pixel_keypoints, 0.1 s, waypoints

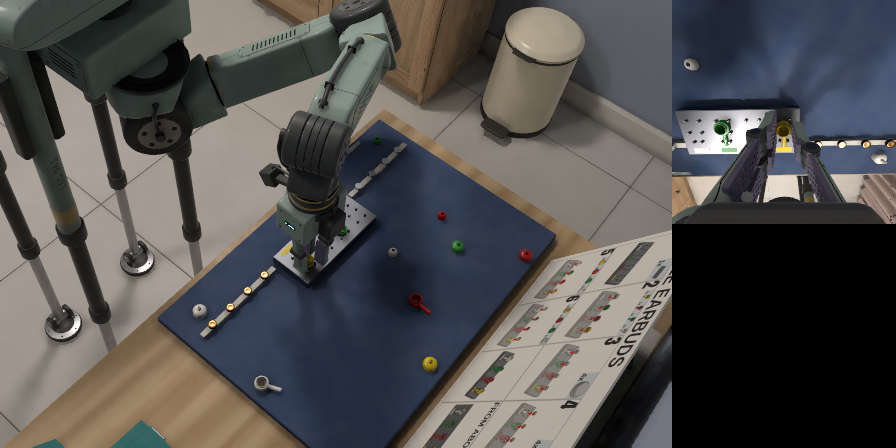R -41 45 1123, -7 57 82, -65 60 -47, 18. Base. Camera 1006, 8 -57 -82

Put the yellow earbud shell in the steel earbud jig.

R475475504478536503463557505 B500500500
